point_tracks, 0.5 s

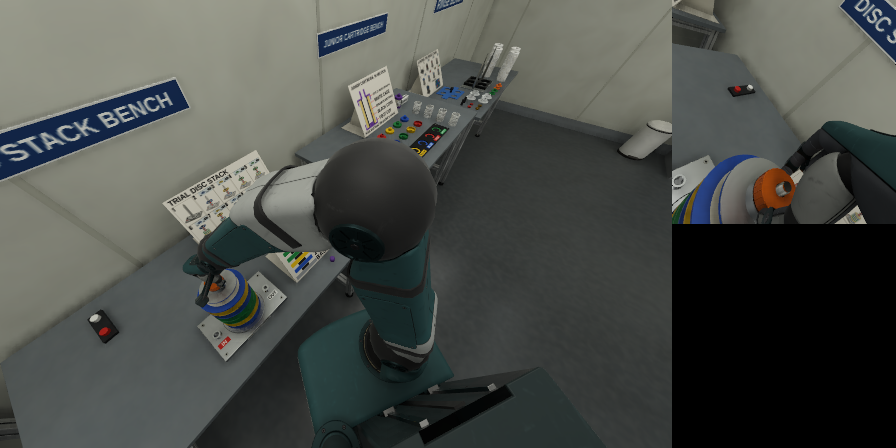R -335 156 608, -1 61 79, -94 -28 21, 22, tips 14 21 124, 14 72 125, 7 44 64. Base. Camera 850, 0 -62 -79
0: (189.2, 259.1, 0.513)
1: (218.2, 283.0, 0.604)
2: (205.4, 277.9, 0.613)
3: (0.014, 0.021, 0.124)
4: (0.014, 0.072, 0.125)
5: (0.007, 0.044, 0.064)
base: (0.000, 0.000, 0.000)

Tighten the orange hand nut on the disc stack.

0: (200.5, 251.1, 0.529)
1: (215.2, 282.8, 0.604)
2: (209.4, 276.9, 0.614)
3: (0.017, 0.045, 0.118)
4: (0.018, 0.045, 0.117)
5: (0.007, 0.045, 0.063)
base: (0.000, 0.000, 0.001)
